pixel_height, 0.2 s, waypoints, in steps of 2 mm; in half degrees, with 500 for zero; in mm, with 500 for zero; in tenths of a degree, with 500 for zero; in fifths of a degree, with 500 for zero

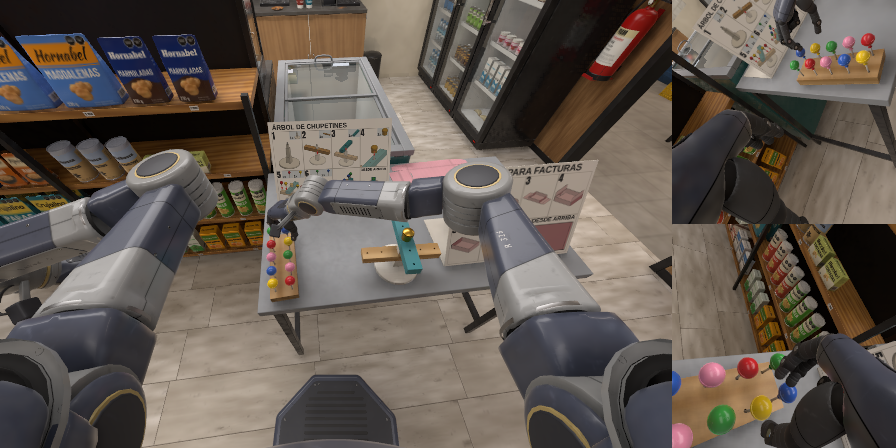R -148 585 421, 0 100 0, -82 1 57, 44, tips 15 17 125, 24 76 125, 6 76 125, -10 40 66, -21 39 60. L -437 498 225, 0 100 -1, -55 -1 -83, 96, tips 15 12 123, 21 -106 124, 4 -106 125, -13 -107 122, -28 -104 102. Base. Head 0 52. Camera 1520, 0 79 61, 100 0 0

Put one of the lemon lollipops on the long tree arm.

R287238454500500500486t500511499i499494500m500493500r500501500l500501500 L134281511500499500500t500500500 B500500500
